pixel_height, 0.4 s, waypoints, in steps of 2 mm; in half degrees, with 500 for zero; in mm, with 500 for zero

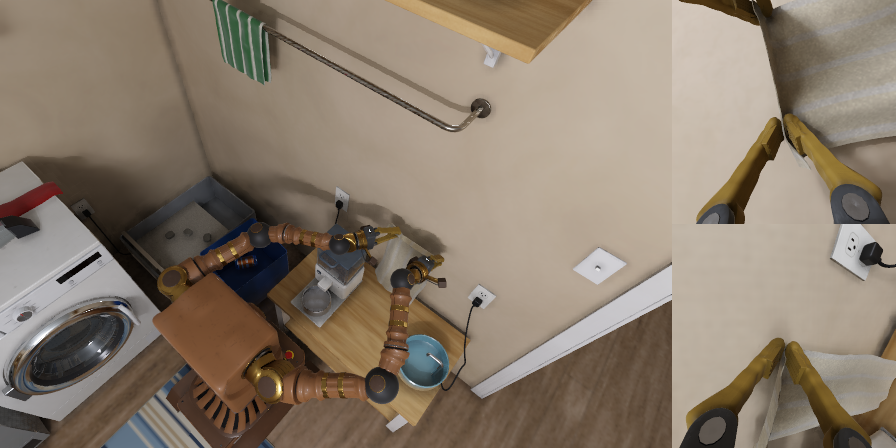R 401 1109 629, 72 41 57, -27 91 -31, 2. L 269 1109 739, 96 0 27, 0 100 0, 2. Camera 1998, 4 82 57, 100 -5 0

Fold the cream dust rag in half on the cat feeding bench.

R437260444500500500498 L395231444500500500498
